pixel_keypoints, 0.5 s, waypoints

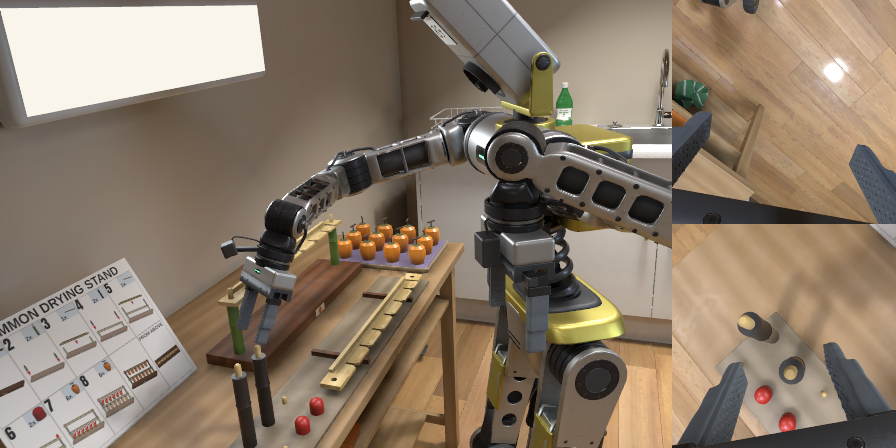R -150 190 1065, -29 96 4, -57 -21 79, 62. L 221 115 731, 9 95 31, 10 30 -95, 110. Base. Camera 1489, -9 -95 -31

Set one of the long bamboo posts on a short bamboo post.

R436591511428696519410675507 B500500500
